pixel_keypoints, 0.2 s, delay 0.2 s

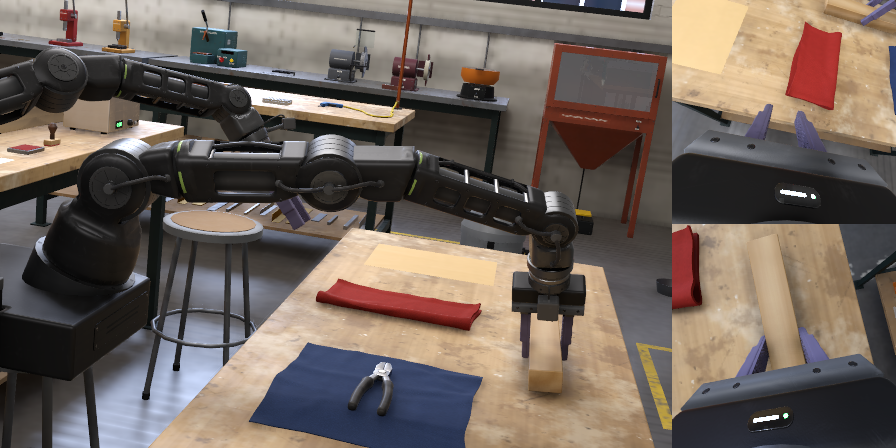R 344 206 1542, 8 81 58, 98 4 -20, 50. L -71 -9 1842, 51 86 7, -20 20 -96, 40. Camera 530, 11 -97 -22

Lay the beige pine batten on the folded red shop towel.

R704566500687650501724656496 L432414500
